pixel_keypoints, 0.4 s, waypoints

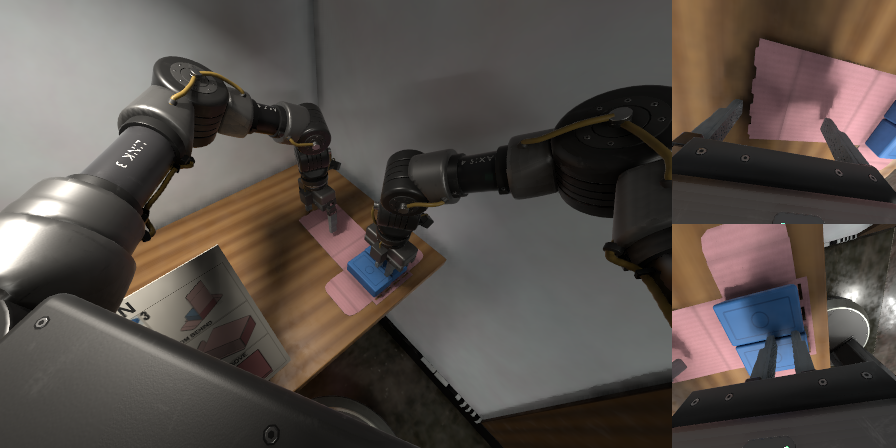R 117 105 664, 0 64 77, 63 60 -50, 21. L -46 -20 796, 6 70 71, 62 54 -57, 110. Base. Head 20 50. Camera 629, 0 -64 -77

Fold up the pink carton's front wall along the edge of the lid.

R554521509540554510554574505 L481447509499512509473478508
